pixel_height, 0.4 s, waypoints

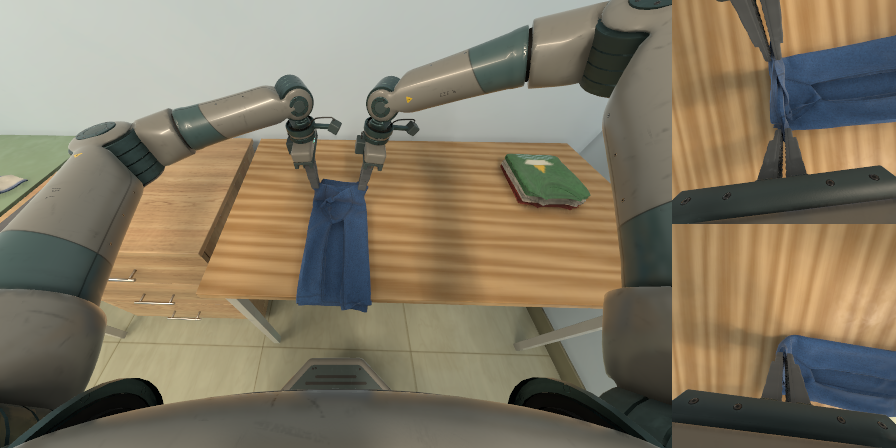R 81 467 520, -10 99 8, -5 7 -100, 6. L -65 466 528, 10 99 9, -5 9 -99, 6. Base. Head 0 52. Camera 574, 0 79 62, 100 0 0

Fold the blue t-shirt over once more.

R360191114510500501502 L311189114509500500501 B500500500
